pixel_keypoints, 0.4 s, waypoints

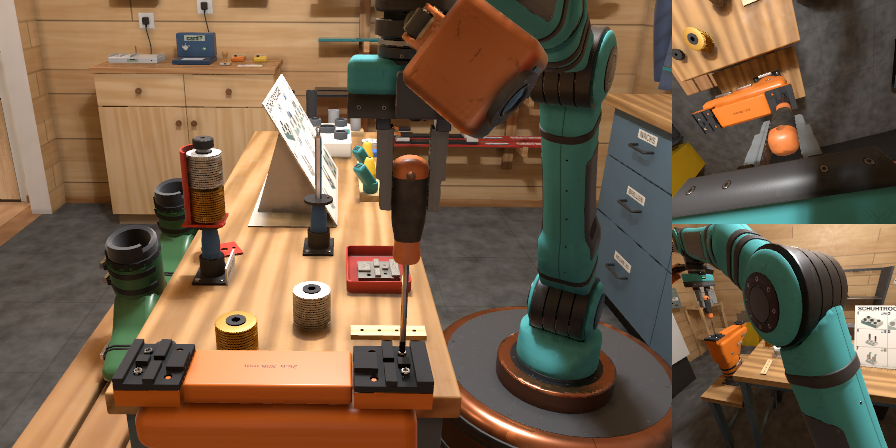R 66 -26 545, 0 94 35, 100 3 -7, 31. Camera 1292, 1 -93 -37

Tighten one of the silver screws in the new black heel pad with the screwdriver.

R577256503558449533582469477
